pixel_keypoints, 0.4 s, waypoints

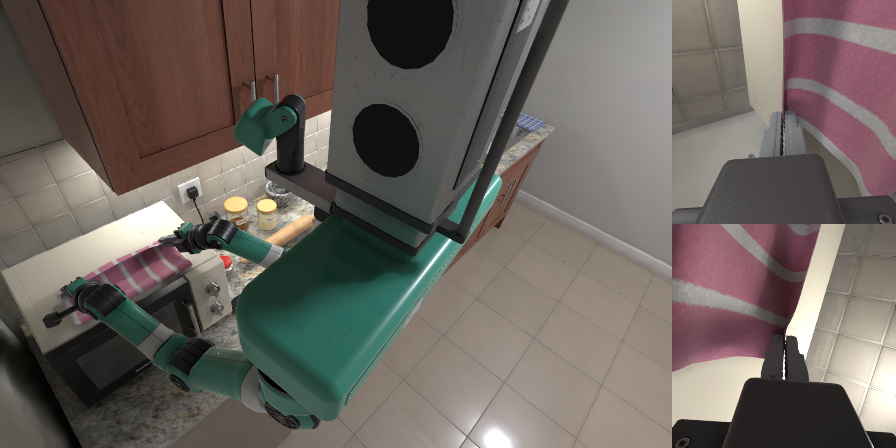R -491 50 1114, -84 10 54, -40 -79 -48, 2. L -669 167 971, -77 1 64, 36 84 41, 2. Base. Camera 1140, 8 -73 -68

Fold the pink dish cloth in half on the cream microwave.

R353518505331531508324519506 L248603506237604508229591506 B500500500
